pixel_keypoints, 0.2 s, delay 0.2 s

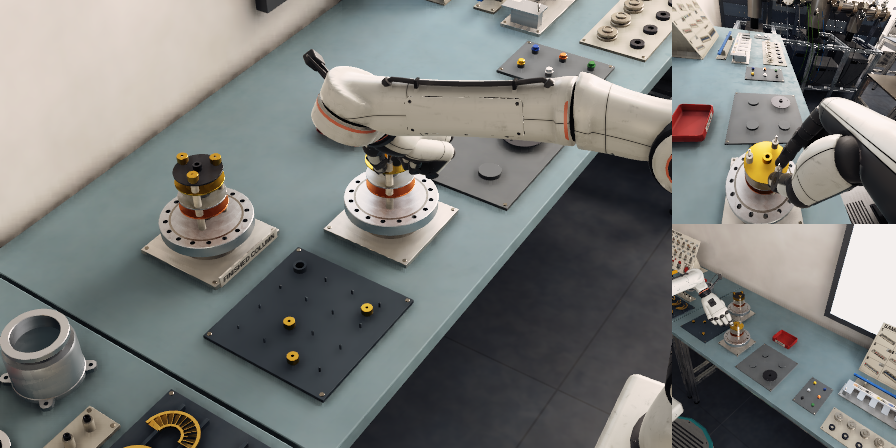R 84 -96 1525, -16 45 88, 86 -36 35, 0, tips 23 51 177, 23 80 178, 9 63 94, -14 60 84, -30 58 76. Base. Camera 1079, -5 -75 -66

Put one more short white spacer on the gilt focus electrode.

R572339499547409498562399500t500495500i499506500m500500501r500499501l500499501 B500500500
